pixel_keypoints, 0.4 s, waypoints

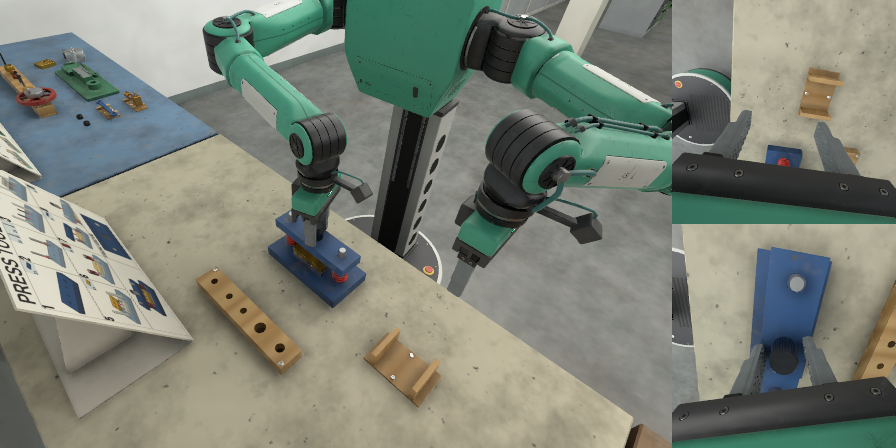R -38 15 728, -5 72 69, -41 62 -67, 43. L 200 70 545, -6 72 70, -69 48 -55, 72. Camera 631, 6 -71 -70

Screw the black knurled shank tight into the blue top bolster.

R481438500486497496474523504 L662481499617596500647545500
